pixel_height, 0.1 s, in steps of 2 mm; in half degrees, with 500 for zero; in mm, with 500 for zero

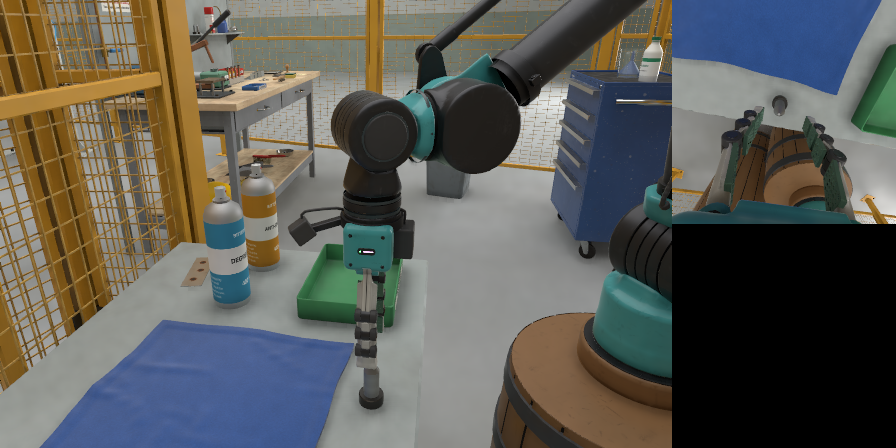R 37 355 497, 0 100 1, 20 -1 98, 60. Camera 1252, -1 38 92, 100 2 0

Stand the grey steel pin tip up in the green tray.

R369351438499500501493
